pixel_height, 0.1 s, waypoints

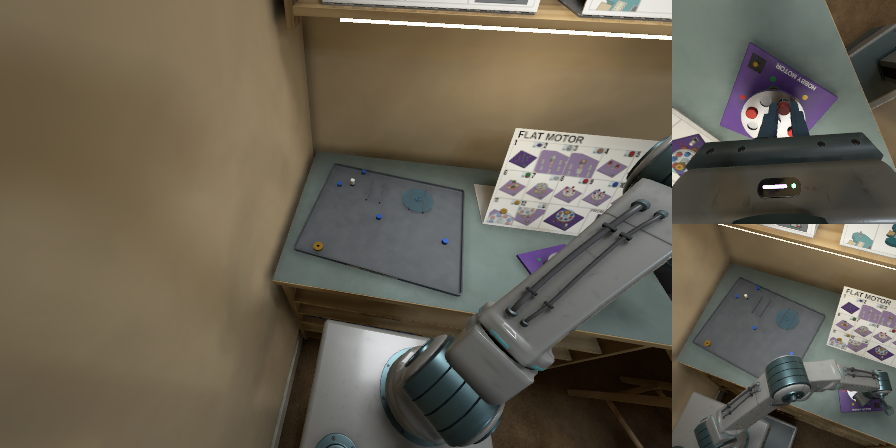R 660 618 287, 0 100 0, -67 0 -75, 17. Base. Camera 683, 0 80 60, 100 0 0

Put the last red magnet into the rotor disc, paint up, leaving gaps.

R583278056500499500495 B500500500
